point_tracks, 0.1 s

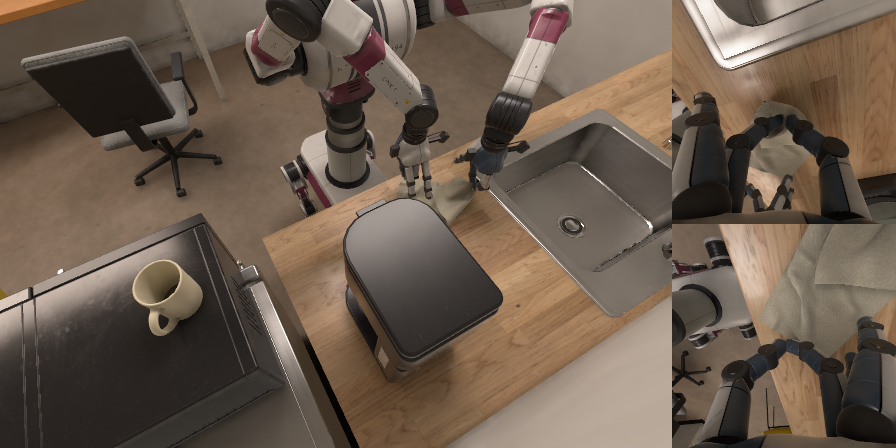R 194 -137 939, 5 50 87, 35 80 -48, 0, tips 0 -5 144, 23 85 142, 0 7 146, -23 82 144. L 367 -109 901, 5 51 86, 9 85 -51, 0, tips 0 10 146, 23 -84 143, 0 -8 148, -23 -84 143. Camera 1723, -5 -51 -86
0: (411.4, 143.0, 0.835)
1: (403.4, 170.8, 0.944)
2: (406.7, 176.1, 0.935)
3: (0.000, -0.005, 0.144)
4: (0.023, 0.085, 0.142)
5: (0.000, 0.007, 0.146)
6: (-0.023, 0.082, 0.144)
10: (488.6, 150.7, 0.798)
11: (474.6, 184.9, 0.896)
12: (472.3, 178.9, 0.906)
13: (0.000, 0.010, 0.146)
14: (0.023, -0.084, 0.143)
15: (0.000, -0.008, 0.148)
16: (-0.023, -0.084, 0.143)

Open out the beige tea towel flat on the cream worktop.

0: (411.4, 143.2, 0.836)
1: (403.4, 171.0, 0.945)
2: (406.7, 176.3, 0.935)
3: (0.000, -0.002, 0.142)
4: (0.023, 0.079, 0.146)
5: (0.000, 0.001, 0.143)
6: (-0.023, 0.076, 0.146)
10: (488.6, 150.8, 0.798)
11: (474.6, 185.0, 0.896)
12: (472.3, 179.0, 0.906)
13: (0.000, -0.009, 0.136)
14: (0.023, -0.089, 0.139)
15: (0.000, 0.021, 0.132)
16: (-0.023, -0.089, 0.139)
